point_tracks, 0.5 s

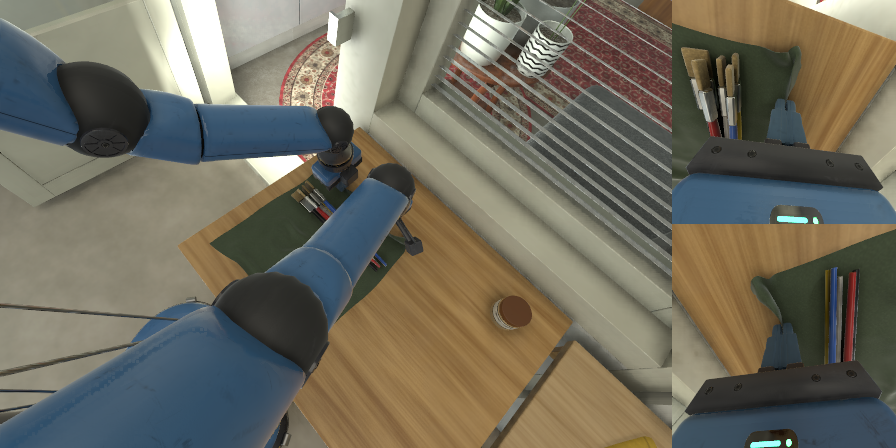R 103 6 741, 8 28 96, -75 65 -13, 2. L 10 -94 777, 8 28 96, 73 -67 14, 2. Base. Camera 679, 9 -43 -90
0: (385.2, 207.8, 0.626)
1: (385.7, 222.3, 0.743)
2: (378.3, 228.9, 0.740)
10: (335.3, 157.8, 0.662)
11: (342.9, 179.0, 0.779)
12: (336.1, 185.2, 0.776)
base: (0.000, 0.000, 0.000)

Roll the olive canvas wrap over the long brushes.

0: (384.6, 204.5, 0.601)
1: (385.4, 219.9, 0.718)
2: (377.5, 227.0, 0.715)
10: (332.0, 152.0, 0.634)
11: (340.3, 175.1, 0.751)
12: (333.8, 181.0, 0.748)
